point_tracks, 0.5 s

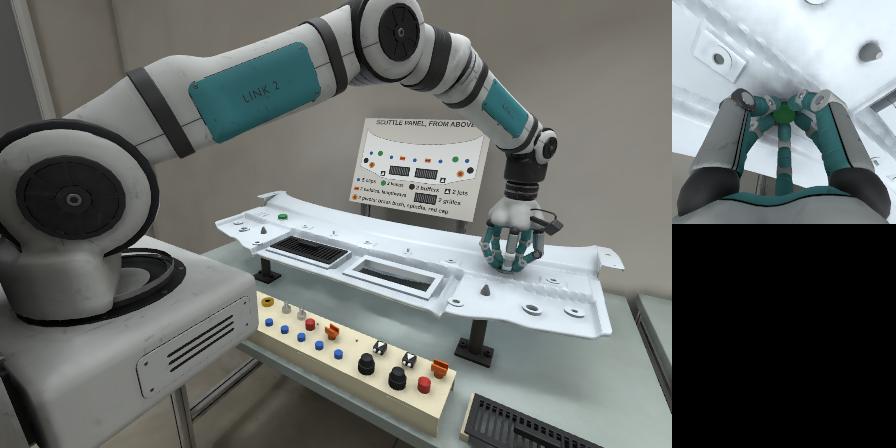R 375 85 709, -1 94 33, -71 -24 66, 26, tips 0 -20 146, 20 -6 146, 13 17 146, -12 17 146, -19 -6 146. Base. Camera 485, 1 -95 -33
0: (516.0, 209.6, 0.670)
1: (516.7, 265.2, 0.694)
2: (494.7, 258.5, 0.725)
3: (0.000, -0.020, 0.146)
4: (0.020, -0.006, 0.146)
5: (0.013, 0.017, 0.146)
6: (-0.012, 0.017, 0.146)
7: (-0.019, -0.006, 0.146)
base: (0.000, 0.000, 0.000)

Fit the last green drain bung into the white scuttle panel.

0: (514.4, 215.4, 0.673)
1: (512.2, 269.5, 0.702)
2: (496.1, 264.5, 0.724)
3: (0.000, 0.008, 0.127)
4: (-0.017, 0.007, 0.116)
5: (-0.011, -0.014, 0.115)
6: (0.012, -0.015, 0.115)
7: (0.018, 0.006, 0.116)
